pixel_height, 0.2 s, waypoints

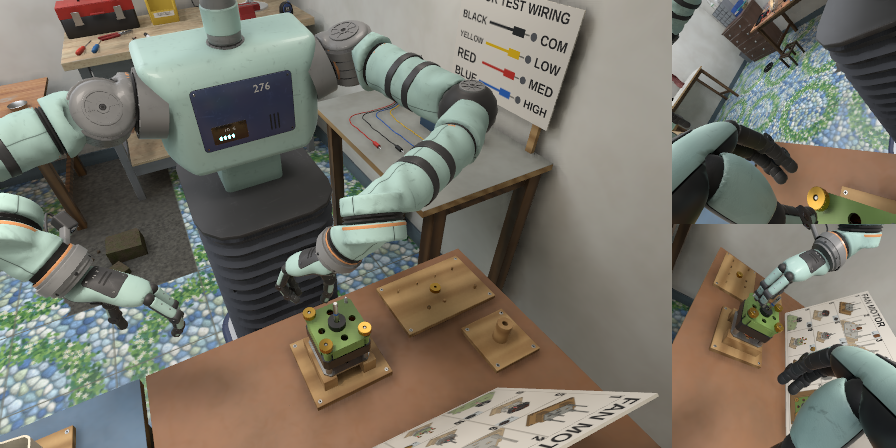R -274 452 324, 0 100 0, 100 0 -8, 65, tips 12 1 104, 20 78 105, 5 79 105. L -64 498 402, 0 100 0, 99 0 -17, 31, tips 13 -18 105, 20 -61 106, 6 -61 105. Base. Camera 664, -3 66 75, 100 5 0

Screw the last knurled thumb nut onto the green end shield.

R148323212500500500501t500500500i500501500m500500500 L317282187500466501501t500500500i500500500m500499500 B500500500
